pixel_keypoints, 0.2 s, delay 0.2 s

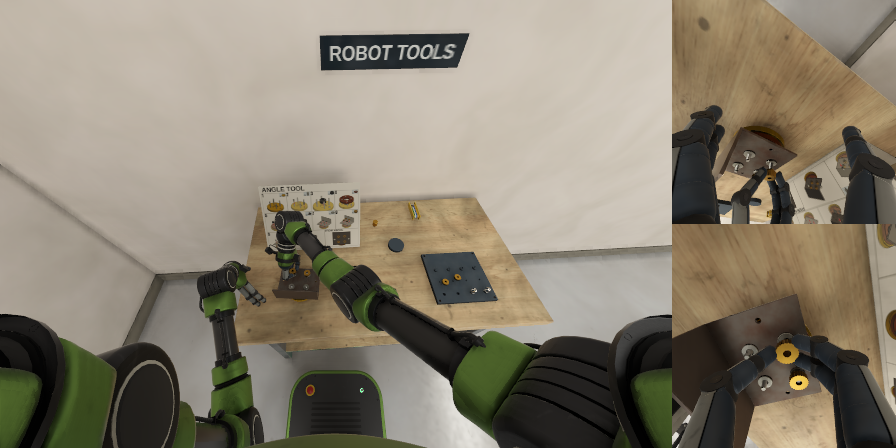R -171 185 874, 0 62 78, 25 -76 60, 16, tips 0 -16 145, 12 17 146, -12 17 146. L -305 223 829, 22 49 84, -50 -68 53, 126, tips 0 75 145, 12 -74 147, -12 -74 147. Base. Head 0 52. Camera 887, 0 -62 -79

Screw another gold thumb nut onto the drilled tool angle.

R450547505455573509456566499t500511496i500489496m500489496 L398574500 B500500500 E500500
